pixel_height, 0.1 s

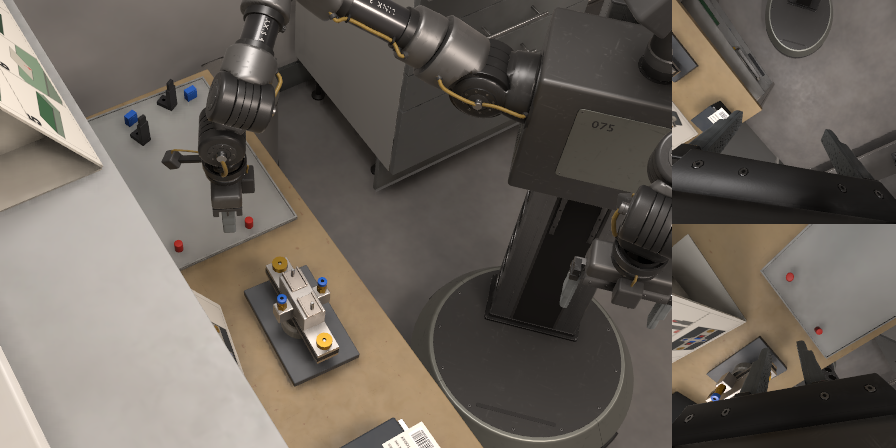R -112 1351 953, 1 100 0, -10 0 100, 36. L 436 1160 680, 0 100 0, 97 0 -25, 110. Base. Camera 1502, 4 82 57, 100 -5 0

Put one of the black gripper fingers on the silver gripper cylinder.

R210193143501519501500 L608307342500500500500 B500500500
